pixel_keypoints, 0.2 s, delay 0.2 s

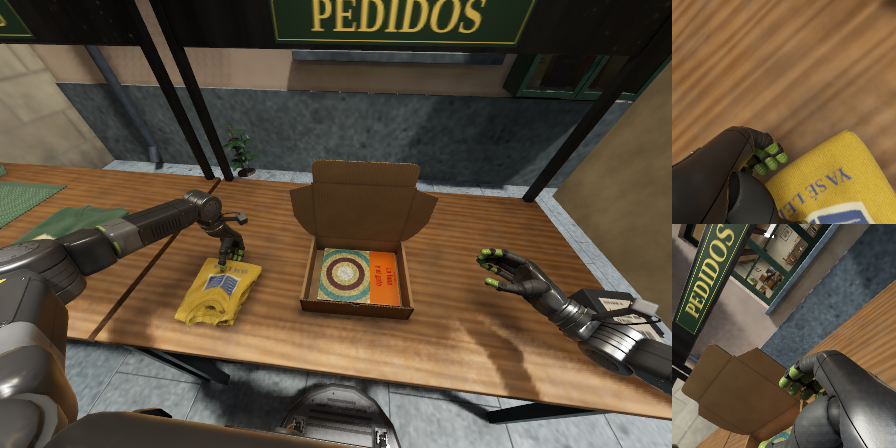R 344 98 503, -96 -20 20, 29 -69 67, 60, tips 15 9 125, 21 85 126, 4 84 125, -13 85 121, -27 87 109. L -339 123 723, -10 97 20, -14 19 -97, 65, tips 15 -7 124, 21 -87 125, 4 -87 125, -12 -87 121, -27 -89 109. Base. Camera 1463, 0 -70 -72

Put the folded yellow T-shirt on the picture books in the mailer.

R712584500654589496648541505t500500500m500499500l500500500 L395507503389566512401554494t500493500i500507500m500507500r499507500l499510500 B500500500
